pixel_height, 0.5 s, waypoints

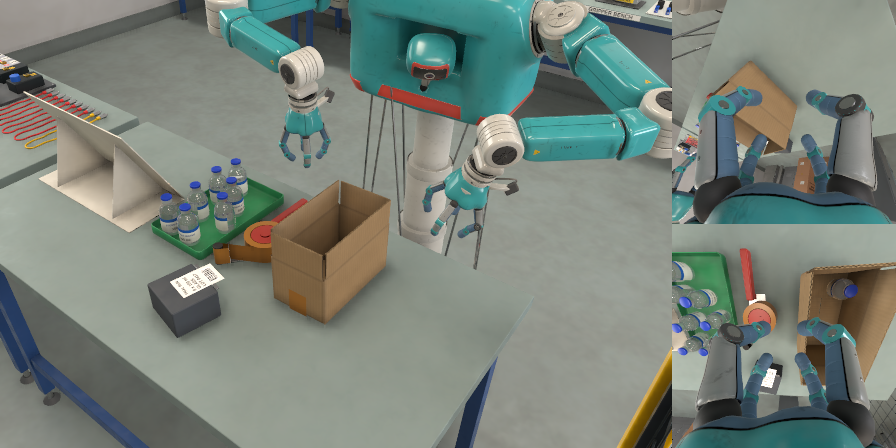R -58 675 1125, 2 99 12, 14 11 -98, 43, tips 0 -28 124, 28 0 124, 0 28 124, -28 0 124. L 222 688 909, -28 94 21, 77 35 -54, 66, tips 0 40 123, 39 0 123, 0 -39 123, -39 0 123. Base. Camera 969, 1 61 79, 100 -1 0

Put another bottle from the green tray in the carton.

R239163221491500501524t500489499i512500499m500514499r487500499 L445219281500500500501t500500500i501500500m500500500r500500500 B500500500
